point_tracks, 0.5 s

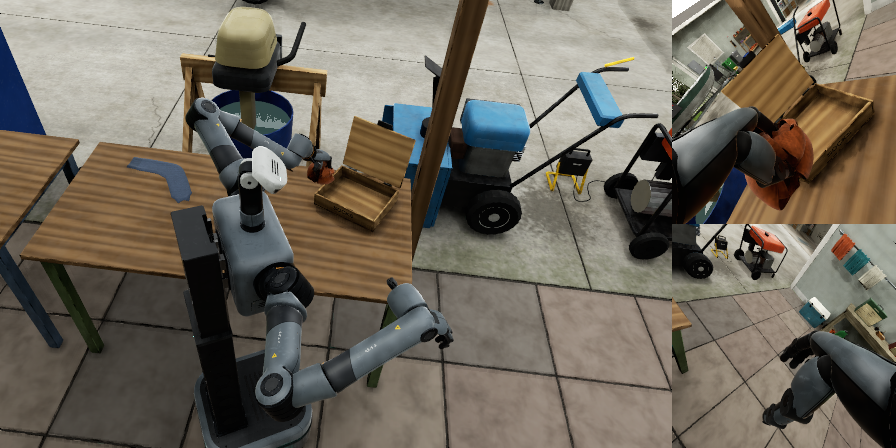R 225 295 1297, -16 69 70, 96 -6 27, 73, tips 16 2 124, 28 91 125, 6 91 125, -17 91 121. L -58 -197 1969, -6 68 73, -68 51 -52, 12, tips 17 -32 124, 25 -60 125, 6 -61 125, -13 -55 121. Base. Camera 1524, 7 -69 -72
0: (434.7, 309.6, 1.212)
1: (404.7, 337.8, 1.284)
2: (436.9, 333.6, 1.309)
3: (0.016, 0.002, 0.124)
4: (0.028, 0.091, 0.125)
5: (0.006, 0.091, 0.125)
6: (-0.017, 0.091, 0.121)
10: (321.7, 149.9, 1.881)
11: (317.7, 175.3, 1.961)
12: (323.3, 171.7, 1.978)
13: (0.017, -0.032, 0.124)
14: (0.025, -0.060, 0.125)
15: (0.006, -0.061, 0.125)
16: (-0.013, -0.055, 0.121)
base: (0.000, 0.000, 0.000)

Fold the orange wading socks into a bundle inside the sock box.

0: (434.2, 309.7, 1.211)
1: (404.2, 337.9, 1.283)
2: (436.6, 333.7, 1.308)
4: (0.027, 0.091, 0.125)
6: (-0.016, 0.091, 0.121)
10: (324.6, 149.6, 1.889)
11: (320.6, 174.9, 1.969)
12: (326.0, 171.4, 1.985)
13: (0.017, -0.033, 0.123)
16: (-0.013, -0.056, 0.121)
